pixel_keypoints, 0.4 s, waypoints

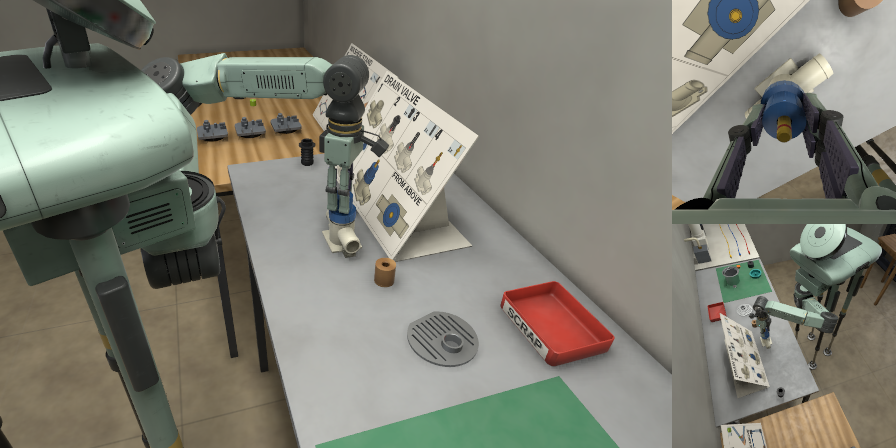R 14 -55 968, -2 82 57, -36 52 -77, 40. Base. Camera 611, 2 -83 -56

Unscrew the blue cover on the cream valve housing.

R508379499501451494512467505 B500500500
